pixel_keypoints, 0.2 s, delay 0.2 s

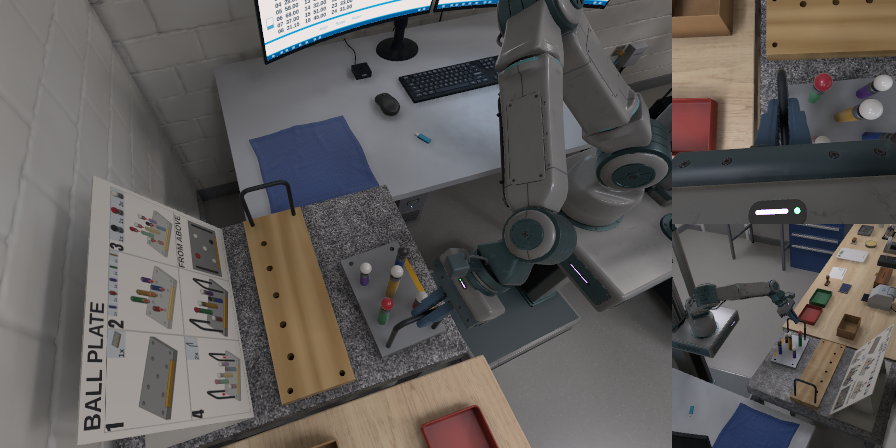R 144 154 598, -55 61 57, -36 -79 50, 9. Camera 1643, -2 -53 -85

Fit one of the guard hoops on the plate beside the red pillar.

R639580506591656497578618511
